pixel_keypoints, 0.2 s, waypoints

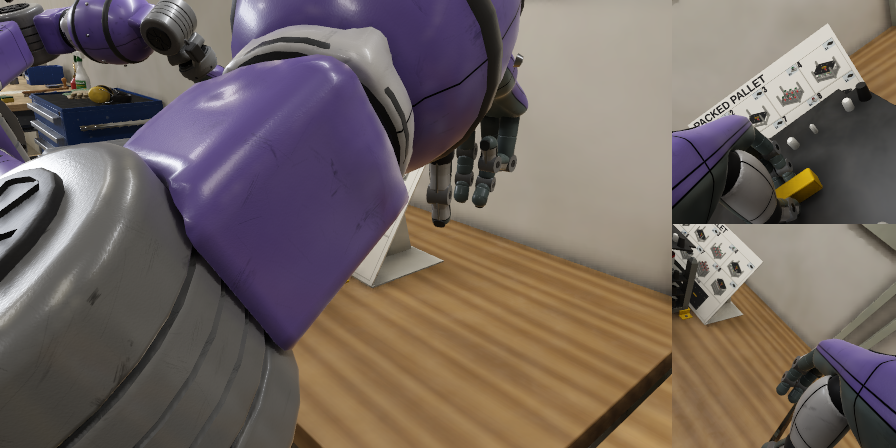R 106 -22 456, 0 93 36, 56 -30 77, 50, tips 15 14 124, 23 79 125, 6 80 126, -10 40 66. L -173 -149 942, 0 94 35, -78 22 -59, 11, tips 15 -33 124, 24 -59 125, 7 -59 126, -10 -42 56. Base. Camera 451, 0 -93 -36

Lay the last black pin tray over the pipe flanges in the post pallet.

R632247500602479496635446504t500500500i500499500m500501500r500500500 L399281498399385507409381500t502481493i498509497m499509496r500500500 B500500500
